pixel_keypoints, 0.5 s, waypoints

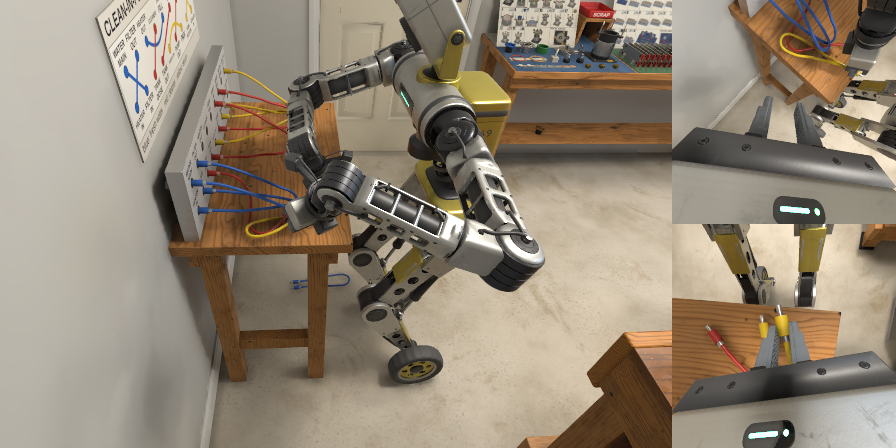R -1 -60 1139, 37 55 75, 36 65 -66, 16. L -67 -4 838, -35 27 90, 83 -36 43, 31. Base. Camera 1590, 4 -73 -69

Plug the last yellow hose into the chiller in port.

R474339597484383589487389600 L485468500 B500500500
